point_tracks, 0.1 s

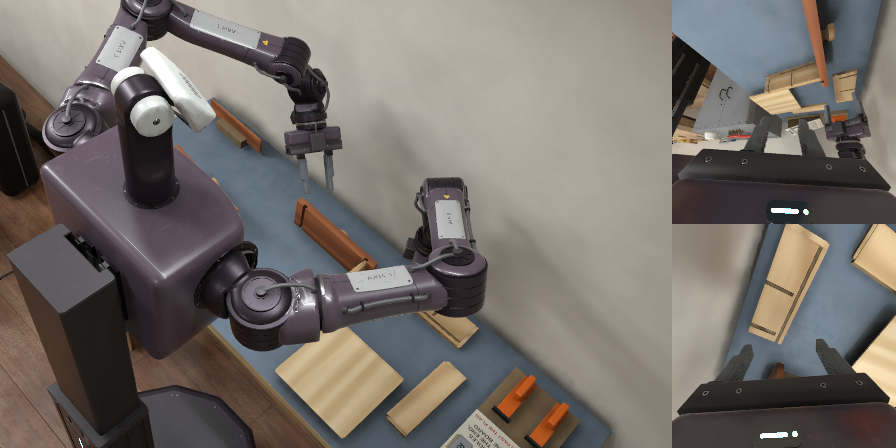R 177 120 1555, -14 61 78, -24 74 -63, 90. L -38 -80 1479, 10 97 20, 95 -16 26, 40. Base. Camera 1367, 13 -61 -78
0: (427.8, 245.3, 1.462)
1: (418.6, 257.7, 1.590)
2: (410.2, 297.0, 1.521)
10: (310.8, 128.1, 1.455)
11: (330.7, 183.0, 1.487)
12: (303.4, 187.0, 1.471)
base: (0.000, 0.000, 0.000)

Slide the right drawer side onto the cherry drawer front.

0: (445.2, 256.6, 1.476)
1: (443.1, 271.3, 1.601)
2: (419.6, 303.8, 1.539)
10: (306.6, 128.9, 1.450)
11: (328.5, 183.3, 1.481)
12: (300.4, 186.5, 1.486)
